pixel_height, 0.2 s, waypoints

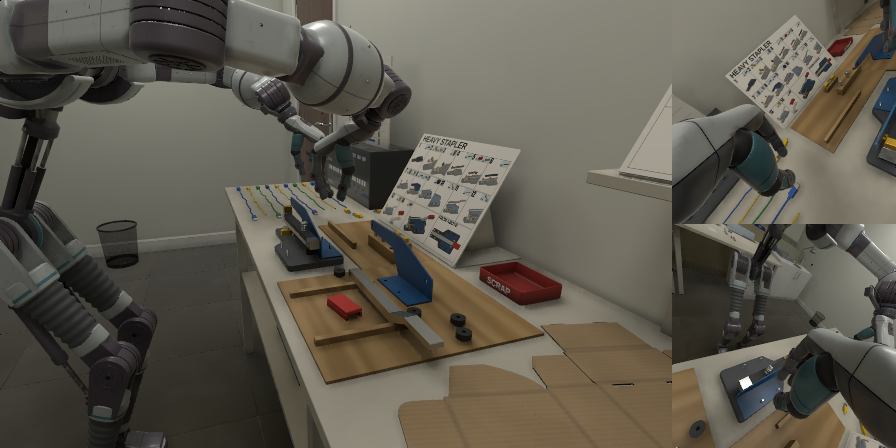R -7 218 954, 0 100 0, -82 0 58, 22, tips 21 37 153, 30 79 155, 6 79 155. L -79 228 1294, 0 100 0, -99 0 12, 13, tips 22 -35 153, 23 -82 155, 8 -54 93. Camera 385, 0 30 96, 100 0 0

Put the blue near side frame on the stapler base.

R337191168500519500499t500500500i500500500m500500500 L309169157500500500501t500500500i500500500m500500500
